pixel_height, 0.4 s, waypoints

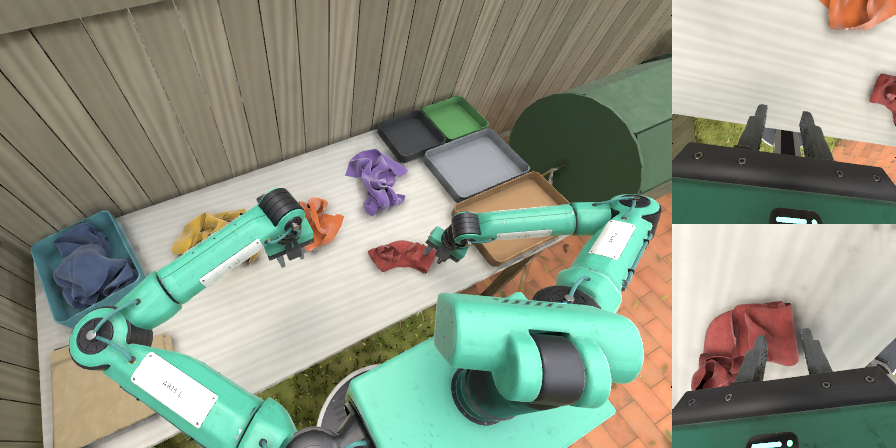R 333 1023 527, -16 98 10, 84 19 -51, 40. L -95 802 403, 0 100 0, 90 0 44, 40. Base. Camera 1067, 2 85 53, 100 -2 0

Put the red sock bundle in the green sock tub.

R431258020500500500499 L290257265500500500500 B500500500
